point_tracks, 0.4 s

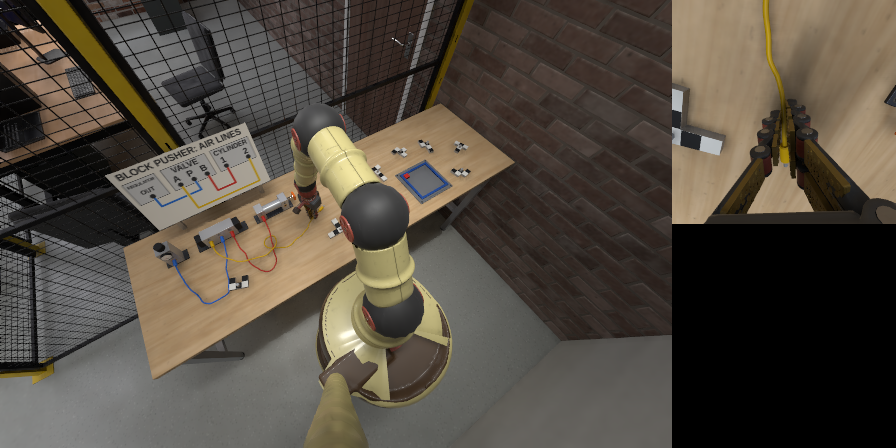R -106 -43 1166, 4 42 91, -81 -52 27, 5. Base. Camera 1035, 0 -47 -88
0: (309.6, 201.6, 1.057)
1: (314.9, 215.4, 1.162)
2: (310.9, 212.8, 1.169)
base: (0.000, 0.000, 0.000)

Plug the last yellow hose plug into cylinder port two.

0: (308.7, 201.3, 1.063)
1: (316.1, 216.2, 1.165)
2: (307.8, 211.1, 1.178)
